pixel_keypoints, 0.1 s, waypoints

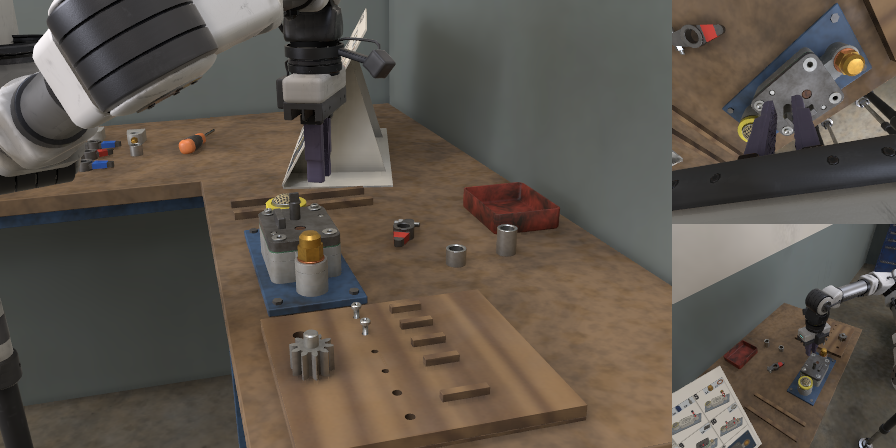R -21 -68 877, 3 93 36, -25 35 -90, 18. Base. Camera 383, -3 -93 -36

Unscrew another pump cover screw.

R476272518487410515472422520 B500500500
